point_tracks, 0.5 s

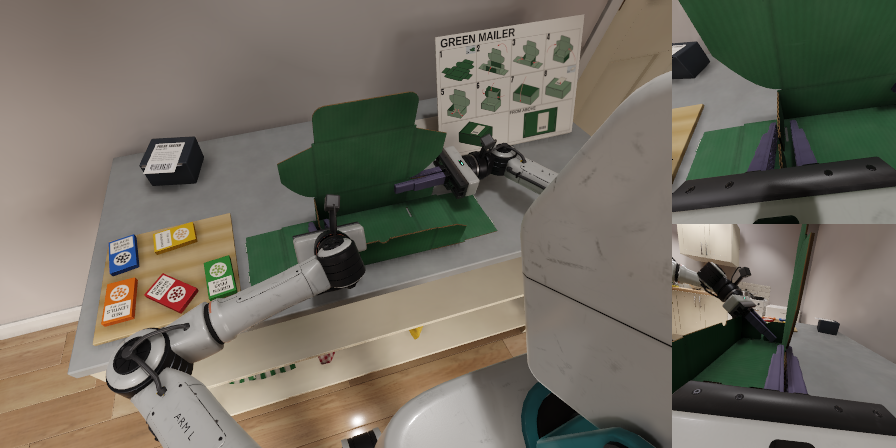R 146 -89 779, -96 25 -8, -25 -76 60, 2. L -37 6 759, -17 -21 96, 97 -22 13, 24. Base. Camera 624, -3 -62 -78
0: (445.6, 172.6, 0.789)
1: (399.3, 188.4, 0.772)
2: (395.8, 181.8, 0.786)
10: (326.7, 239.0, 0.644)
11: (328.1, 223.6, 0.762)
12: (309.3, 227.9, 0.756)
base: (0.000, 0.000, 0.000)

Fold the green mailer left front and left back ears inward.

0: (444.9, 173.3, 0.790)
1: (398.6, 189.0, 0.774)
2: (395.4, 183.1, 0.786)
10: (326.7, 239.5, 0.645)
11: (323.7, 224.6, 0.762)
12: (313.3, 226.9, 0.759)
